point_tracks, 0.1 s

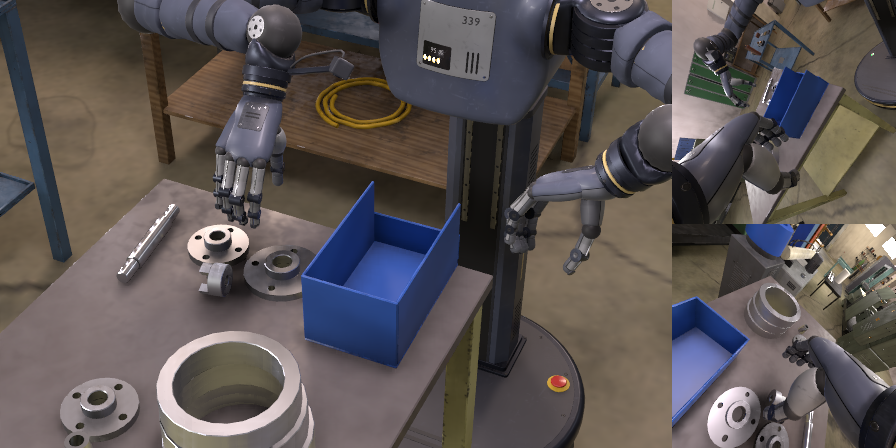R -98 -37 1497, 3 79 62, -34 59 -74, 81, tips 15 -1 124, 21 95 126, 4 95 125, -12 96 122, -28 96 107. L 261 34 1344, -21 89 39, 72 42 -56, 47, tips 15 -16 124, 21 -78 125, 4 -78 125, -12 -78 122, -28 -80 110. Camera 1075, -2 -79 -62
0: (257.2, 121.8, 1.423)
1: (277.4, 175.6, 1.534)
2: (248.8, 217.9, 1.460)
3: (0.015, -0.001, 0.124)
4: (0.021, 0.095, 0.126)
5: (0.004, 0.095, 0.125)
6: (-0.012, 0.096, 0.122)
7: (-0.028, 0.096, 0.107)
10: (577.7, 161.2, 1.297)
11: (571.0, 263.0, 1.326)
12: (525.9, 239.4, 1.363)
13: (0.015, -0.016, 0.124)
14: (0.021, -0.078, 0.125)
15: (0.004, -0.078, 0.125)
16: (-0.012, -0.078, 0.122)
17: (-0.028, -0.080, 0.110)

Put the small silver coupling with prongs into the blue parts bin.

0: (220.6, 122.7, 1.434)
1: (242.3, 175.7, 1.546)
2: (214.2, 218.2, 1.470)
3: (0.015, -0.002, 0.124)
4: (0.021, 0.095, 0.125)
6: (-0.012, 0.095, 0.122)
10: (577.4, 161.4, 1.297)
11: (570.8, 263.1, 1.325)
12: (525.9, 239.7, 1.363)
13: (0.016, -0.016, 0.124)
15: (0.004, -0.077, 0.125)
17: (-0.027, -0.080, 0.110)
